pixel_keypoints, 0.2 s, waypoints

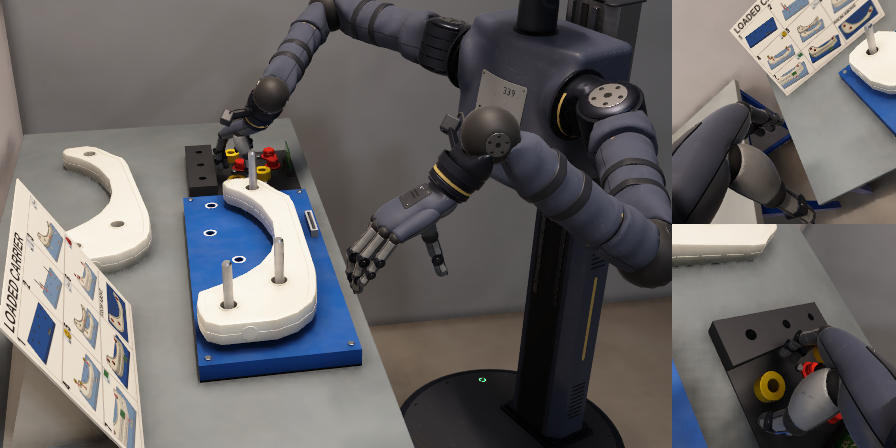R -215 -117 2034, 0 88 47, -71 -33 62, 71, tips 15 5 125, 24 91 126, 6 91 126, -10 40 66, -21 39 59. L 82 63 1247, -1 88 47, 98 -8 16, 96, tips 15 12 123, 21 -106 124, 4 -106 125, -13 -107 122, -28 -104 102. Base. Camera 903, 1 -88 -47

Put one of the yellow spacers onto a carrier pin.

R397349503413435504388419502t500506499i500498500m500496500r500500500l500500500 L564449500 B500500500
